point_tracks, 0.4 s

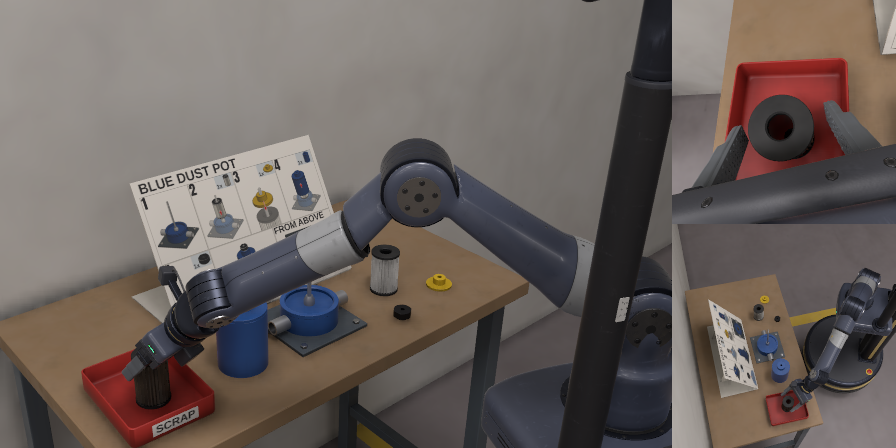R -298 217 1303, -56 50 67, 57 -36 74, 80. Camera 866, 2 -89 -45
0: (182.0, 327.2, 1.223)
1: (126.6, 373.2, 1.266)
2: (172.2, 343.2, 1.340)

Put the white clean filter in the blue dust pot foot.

0: (198.7, 287.6, 1.182)
1: (141.0, 335.8, 1.226)
2: (187.9, 307.3, 1.299)
